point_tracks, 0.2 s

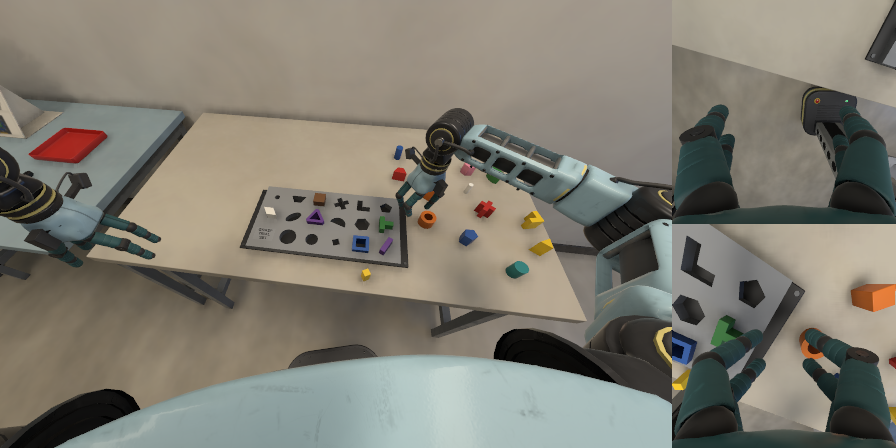R 216 -55 613, -1 55 83, 91 -34 23, 43, tips 19 -29 131, 19 30 131, -19 30 131, -19 -29 131. L -436 51 442, 0 55 83, 99 -10 7, 112, tips 19 66 131, 19 -66 131, -19 -66 131, -19 66 131. Base. Camera 561, 0 -55 -83
0: (429.5, 170.3, 0.513)
1: (404.2, 206.7, 0.606)
2: (423.3, 199.5, 0.620)
3: (0.019, -0.029, 0.131)
4: (0.019, 0.030, 0.131)
5: (-0.019, 0.030, 0.131)
6: (-0.019, -0.029, 0.131)
10: (49.5, 212.7, 0.342)
11: (149.1, 244.9, 0.446)
12: (78.3, 252.5, 0.437)
13: (0.019, 0.066, 0.131)
14: (0.019, -0.066, 0.131)
15: (-0.019, -0.066, 0.131)
16: (-0.019, 0.066, 0.131)
base: (0.000, 0.000, 0.000)

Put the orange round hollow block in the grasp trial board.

0: (447.9, 173.5, 0.524)
1: (420.6, 209.0, 0.617)
2: (439.0, 201.7, 0.631)
3: (0.019, -0.030, 0.131)
10: (49.6, 212.7, 0.342)
11: (149.2, 244.9, 0.447)
12: (78.3, 252.4, 0.437)
